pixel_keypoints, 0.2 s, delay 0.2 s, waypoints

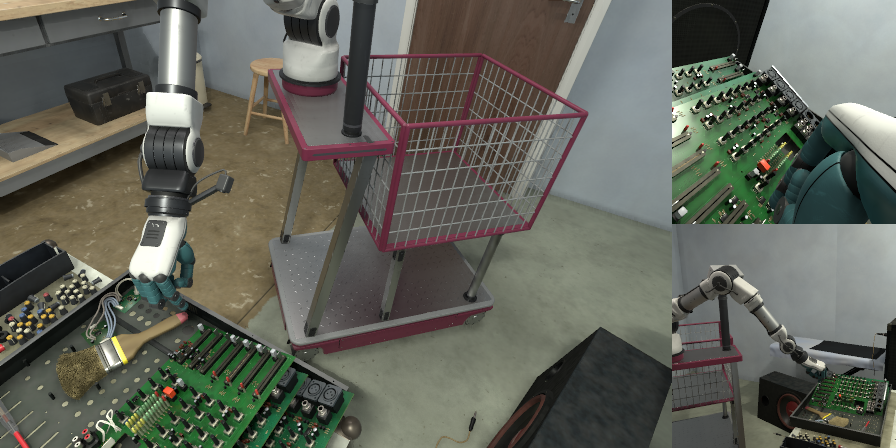R -241 124 612, 10 85 52, -23 52 -82, 0, tips 21 44 80, 17 48 124, 6 44 74, -10 40 66. Camera 628, 7 -77 -63

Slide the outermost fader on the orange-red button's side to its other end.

done
